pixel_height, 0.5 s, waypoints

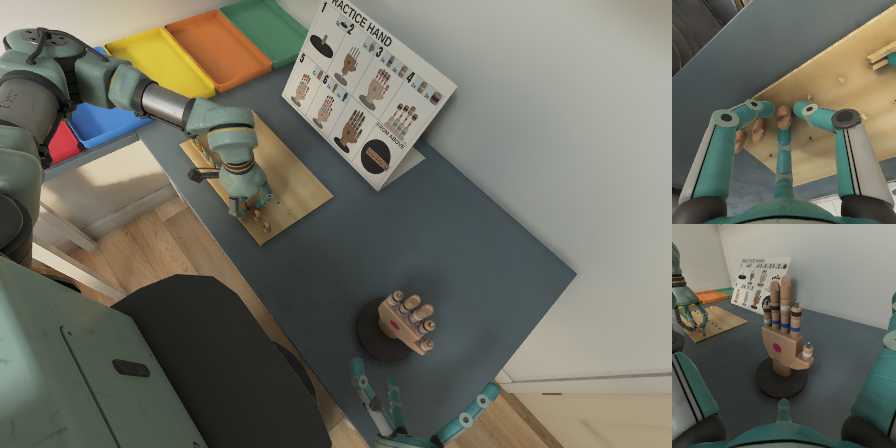R 179 526 33, 16 0 99, 85 50 -14, 142, tips 0 -109 127, 96 55 129, -96 55 129. L -130 663 391, -1 100 0, -61 0 79, 27, tips 0 21 146, 18 -11 146, -19 -10 147. Base. Camera 690, 10 88 46, 99 -11 0

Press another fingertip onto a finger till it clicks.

R411367164t500500500i500500500m500500500 L248203028500500500485t500491500i493504500m507503500 B500500500
